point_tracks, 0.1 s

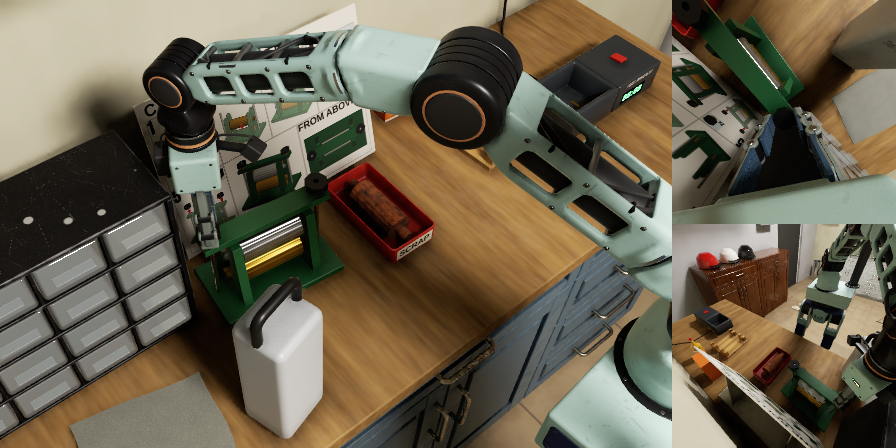R -188 1 1118, -1 63 78, 16 77 -62, 35. Base. Camera 1876, 1 -63 -77
0: (196.2, 167.5, 1.025)
1: (205.4, 209.5, 1.135)
2: (207.7, 238.5, 1.101)
base: (0.000, 0.000, 0.000)

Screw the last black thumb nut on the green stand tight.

0: (196.0, 168.3, 1.024)
1: (205.0, 207.9, 1.137)
2: (207.9, 241.8, 1.097)
